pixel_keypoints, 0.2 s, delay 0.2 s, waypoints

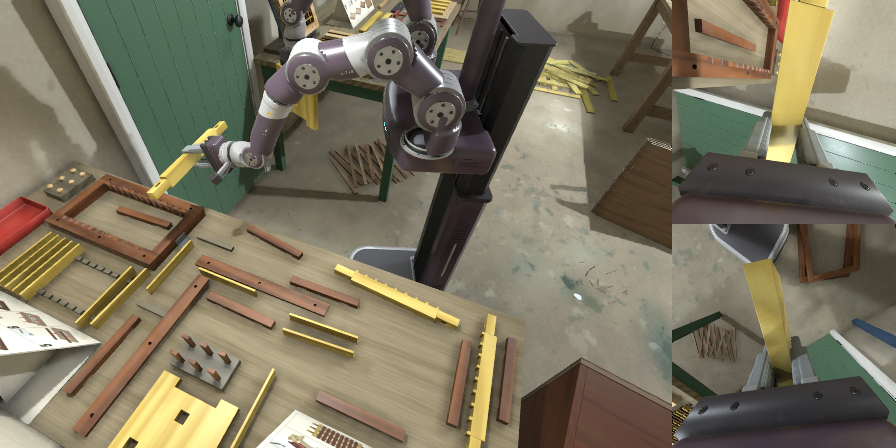R -130 -475 1184, -2 66 75, -73 50 -46, 22. L -409 -192 989, -92 -4 39, -25 -71 -66, 35. Base. Camera 845, 2 -66 -75

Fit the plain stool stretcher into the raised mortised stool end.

R459237500463290495459292504 L410378567382359586384367563 B500500499
